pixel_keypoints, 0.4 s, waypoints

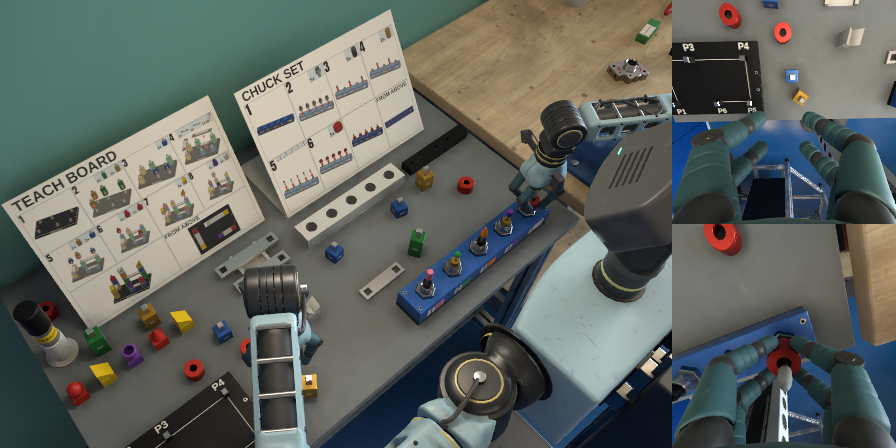R 408 -51 1296, 0 57 82, 94 -27 19, 11, tips 19 -13 130, 19 14 130, -19 15 130, -19 -14 130. L -80 213 972, 0 58 82, 79 -51 35, 36, tips 19 26 131, 19 -26 131, -19 -26 131, -19 26 131. Base. Camera 1119, 0 -57 -82

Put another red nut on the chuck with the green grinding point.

R709406500688464501697460500t499506498i500490496m500490496r500510496 L364648596385675589368712585t500500500i500500500m500500501r500500501 B500500500
